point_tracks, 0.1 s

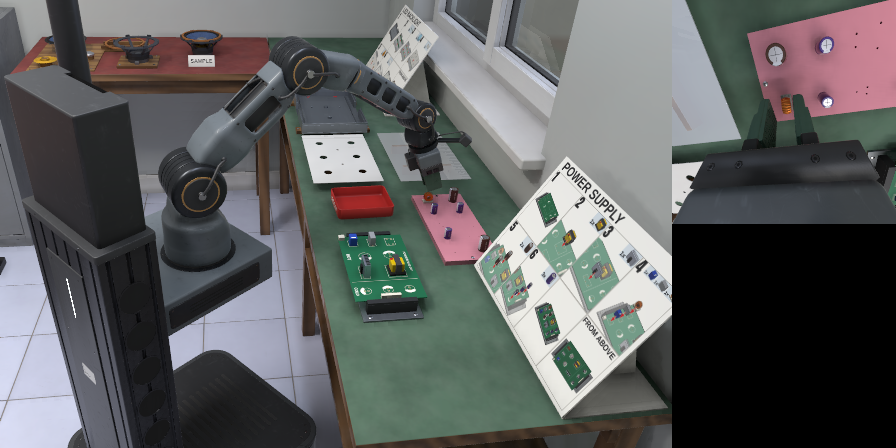R 238 -105 1533, 28 78 56, 15 54 -83, 24. Base. Camera 790, 5 -84 -53
0: (421.1, 139.3, 1.466)
1: (428.3, 176.6, 1.551)
2: (433.3, 185.0, 1.515)
base: (0.000, 0.000, 0.000)

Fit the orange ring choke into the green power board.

0: (420.8, 142.3, 1.470)
1: (427.9, 179.2, 1.555)
2: (432.9, 187.7, 1.519)
